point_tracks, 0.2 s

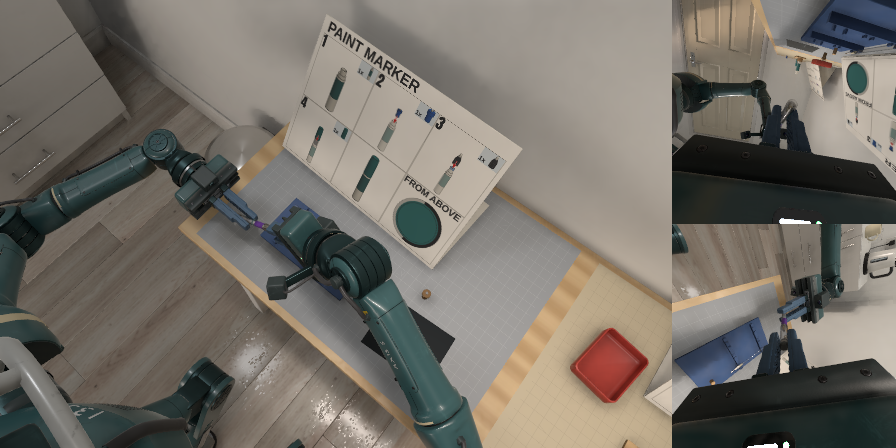R -90 15 754, -58 -18 79, -50 -69 -52, 11. L -157 -8 844, 77 62 -18, 64 -70 31, 10. Base. Camera 898, 0 -40 -91
0: (320.0, 249.8, 0.658)
1: (283.4, 239.3, 0.762)
2: (272.2, 225.7, 0.745)
10: (197.8, 177.6, 0.866)
11: (252.1, 212.4, 0.849)
12: (240.3, 224.2, 0.839)
base: (0.000, 0.000, 0.000)

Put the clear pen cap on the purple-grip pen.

0: (311.2, 246.3, 0.677)
1: (274.7, 233.9, 0.777)
2: (267.7, 225.3, 0.767)
10: (197.8, 177.7, 0.865)
11: (250.2, 214.5, 0.847)
12: (242.2, 222.6, 0.840)
